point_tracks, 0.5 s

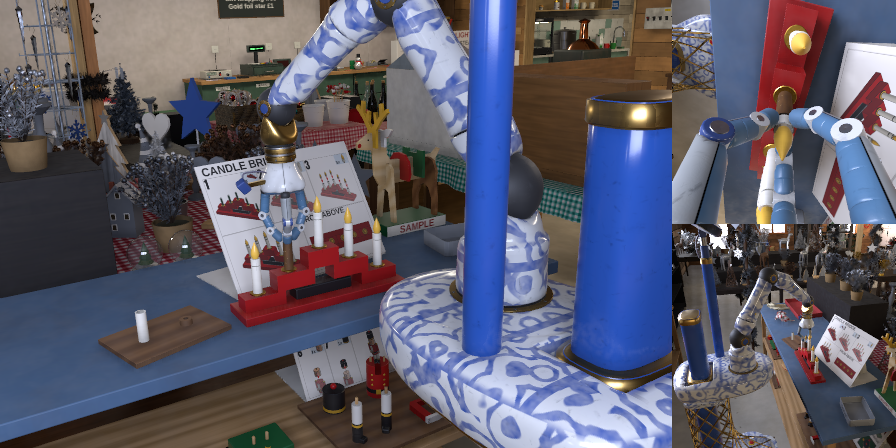R -98 21 1283, 5 96 28, -19 -26 95, 13, tips 0 -14 147, 12 7 147, -14 8 147. Base. Camera 547, -3 -96 -29
0: (280.9, 174.3, 1.250)
1: (286.3, 236.2, 1.268)
2: (284.4, 231.5, 1.299)
3: (0.000, -0.014, 0.147)
4: (0.012, 0.007, 0.147)
5: (-0.014, 0.008, 0.147)
base: (0.000, 0.000, 0.000)

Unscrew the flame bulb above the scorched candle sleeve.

0: (281.5, 173.8, 1.248)
1: (290.4, 233.4, 1.279)
2: (280.4, 233.2, 1.284)
3: (0.000, -0.001, 0.140)
4: (-0.002, -0.002, 0.138)
5: (0.001, -0.001, 0.138)
